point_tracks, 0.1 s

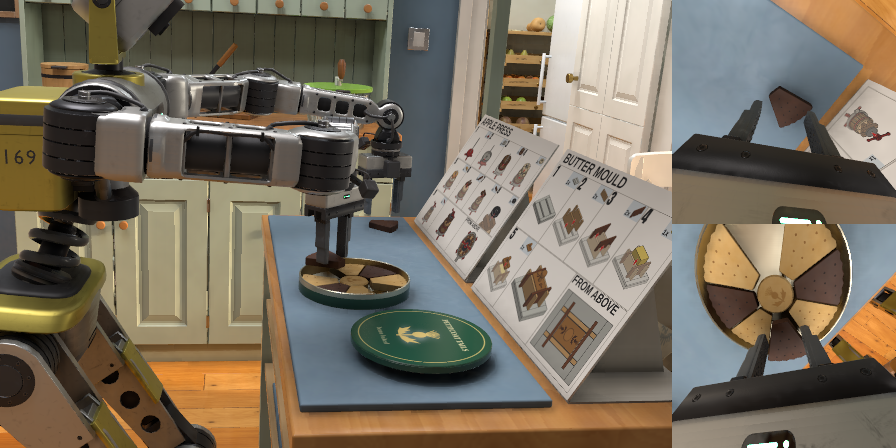R -6 51 1343, -5 96 26, -61 18 -78, 46. L 103 -37 1714, -5 96 26, 92 -5 38, 60. Base. Camera 471, 5 -96 -26
0: (334.9, 185.3, 1.312)
1: (342.7, 248.3, 1.369)
2: (319.8, 256.1, 1.318)
10: (384.6, 153.8, 1.683)
11: (396.8, 205.9, 1.730)
12: (364.7, 207.5, 1.699)
base: (0.000, 0.000, 0.000)

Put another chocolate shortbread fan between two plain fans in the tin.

0: (334.9, 186.4, 1.313)
1: (342.1, 249.4, 1.368)
2: (320.3, 256.9, 1.320)
